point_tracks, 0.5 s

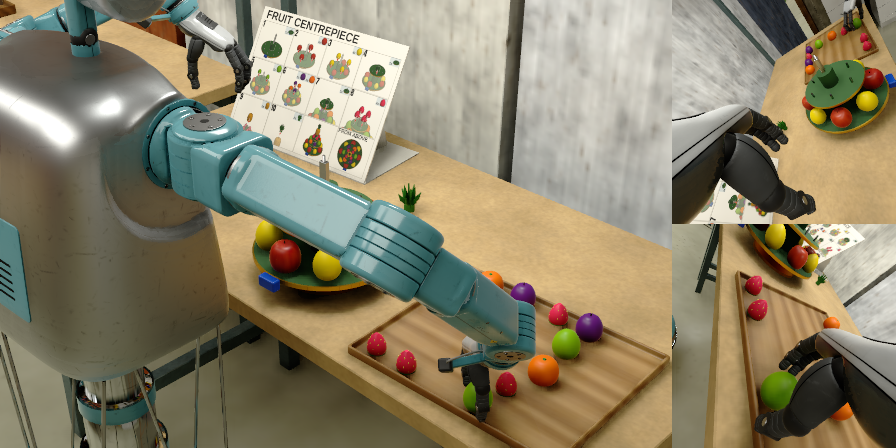R 209 256 1539, 2 86 51, -7 -51 86, 63, tips 15 8 124, 21 86 125, 4 86 125. L -223 -264 1946, 2 86 51, -98 -8 18, 70, tips 15 -4 125, 21 -89 125, 4 -90 126. Base. Camera 1897, -2 -86 -51
0: (479.7, 329.4, 1.478)
1: (480.4, 412.8, 1.503)
2: (470.2, 376.8, 1.574)
3: (0.015, 0.008, 0.124)
4: (0.021, 0.086, 0.125)
5: (0.004, 0.086, 0.125)
10: (211.3, 21.7, 1.885)
11: (193.8, 81.5, 1.954)
12: (239.8, 84.2, 1.938)
13: (0.015, -0.004, 0.125)
14: (0.021, -0.089, 0.125)
15: (0.004, -0.090, 0.126)
base: (0.000, 0.000, 0.000)

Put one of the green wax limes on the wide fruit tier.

0: (479.7, 329.3, 1.478)
1: (479.3, 408.6, 1.511)
2: (471.4, 380.6, 1.567)
3: (0.015, 0.017, 0.124)
4: (0.021, 0.075, 0.125)
5: (0.004, 0.076, 0.125)
10: (211.4, 21.8, 1.885)
11: (193.8, 81.6, 1.954)
12: (239.7, 84.3, 1.937)
14: (0.021, -0.088, 0.125)
15: (0.004, -0.089, 0.126)
